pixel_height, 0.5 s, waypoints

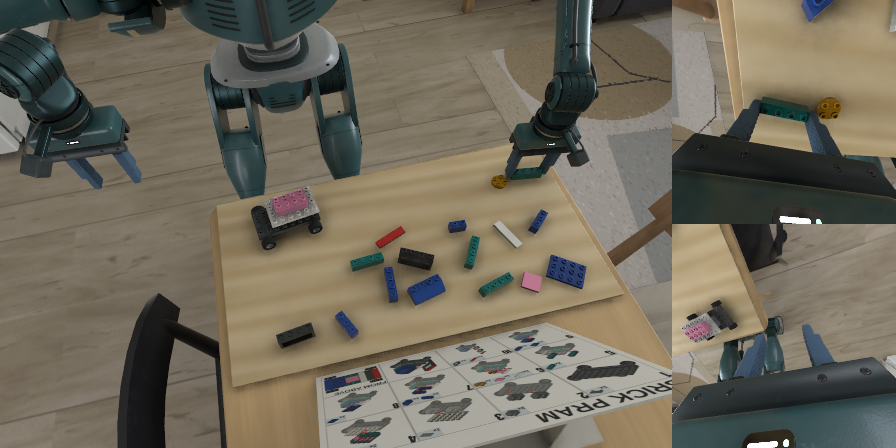R -368 511 393, 0 100 0, -99 0 -16, 50. L 374 724 548, 0 100 0, -100 0 -7, 62. Base. Camera 752, -4 86 50, 100 4 0

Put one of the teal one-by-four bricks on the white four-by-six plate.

L515160063500499500489 B500500500
